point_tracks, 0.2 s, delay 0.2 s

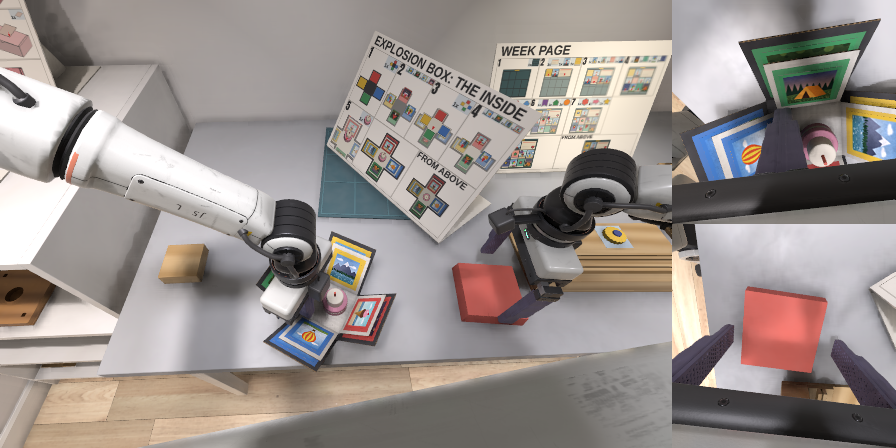R 300 105 546, 0 59 81, 7 -81 59, 128. L -55 162 556, 0 59 81, 45 -72 53, 0. Base. Head -10 54. Camera 562, 0 -59 -81
0: (531.4, 245.6, 0.449)
1: (507.6, 319.4, 0.502)
2: (487.5, 245.7, 0.589)
10: (299.8, 281.1, 0.459)
11: (308.4, 304.0, 0.561)
12: (303.1, 313.2, 0.551)
base: (0.000, 0.000, 0.000)
head: (-0.173, 0.941)

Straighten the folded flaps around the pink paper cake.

0: (533.5, 243.6, 0.444)
1: (509.1, 318.4, 0.498)
2: (488.3, 244.2, 0.585)
10: (299.0, 280.9, 0.459)
11: (307.8, 303.8, 0.561)
12: (302.4, 313.1, 0.550)
head: (-0.173, 0.940)
